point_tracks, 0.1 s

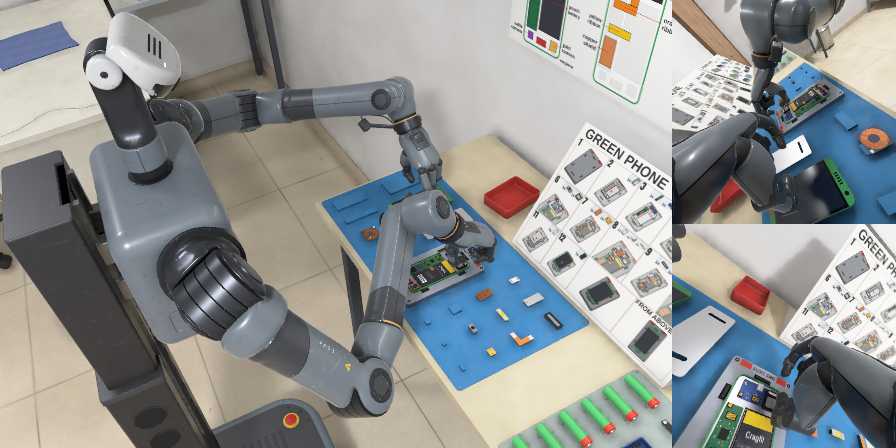R 286 77 1261, 11 72 69, 95 -27 13, 11, tips 18 27 108, 26 66 109, 6 44 75, -13 40 66. L 190 -81 1361, 11 72 69, -51 -56 66, 22, tips 17 -19 108, 26 -73 110, 6 -44 75, -13 -40 67. Base. Camera 981, -11 -72 -69
0: (472.4, 218.3, 1.178)
1: (463.0, 261.3, 1.259)
2: (476.6, 257.2, 1.263)
3: (0.018, 0.027, 0.108)
4: (0.026, 0.066, 0.109)
5: (0.006, 0.044, 0.075)
6: (-0.013, 0.040, 0.066)
10: (417.2, 145.1, 1.279)
11: (412.3, 182.7, 1.375)
12: (423.4, 192.2, 1.347)
13: (0.017, -0.019, 0.108)
14: (0.026, -0.073, 0.110)
15: (0.006, -0.044, 0.075)
16: (-0.013, -0.040, 0.067)
base: (0.000, 0.000, 0.000)

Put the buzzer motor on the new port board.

0: (472.0, 216.4, 1.176)
1: (462.5, 259.7, 1.256)
2: (476.4, 255.5, 1.260)
5: (0.006, 0.044, 0.074)
6: (-0.013, 0.040, 0.067)
10: (417.0, 144.8, 1.278)
11: (412.2, 182.5, 1.375)
12: (423.3, 192.1, 1.347)
14: (0.026, -0.072, 0.110)
15: (0.006, -0.043, 0.074)
